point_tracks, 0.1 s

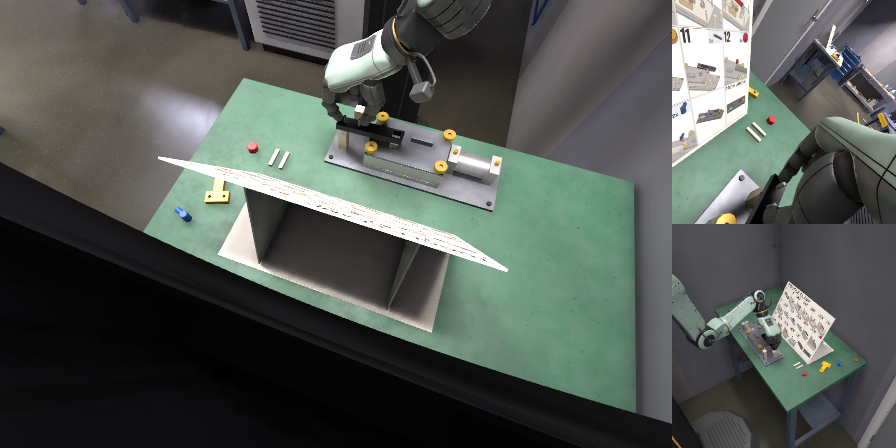R 31 -208 610, 5 32 94, -97 -21 13, 18, tips 21 31 149, 21 83 151, 8 54 76, -14 51 67. Base. Camera 1405, -1 -40 -92
0: (350.5, 64.9, 0.496)
1: (360.7, 116.2, 0.607)
2: (341.2, 112.8, 0.612)
3: (0.021, 0.031, 0.149)
4: (0.021, 0.083, 0.151)
5: (0.008, 0.054, 0.076)
6: (-0.014, 0.051, 0.067)
base: (0.000, 0.000, 0.000)

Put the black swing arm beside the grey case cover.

0: (351.1, 65.1, 0.500)
1: (356.8, 116.3, 0.612)
2: (344.9, 114.2, 0.614)
3: (0.022, 0.055, 0.142)
4: (0.024, 0.058, 0.143)
5: (0.008, 0.053, 0.076)
6: (-0.014, 0.051, 0.068)
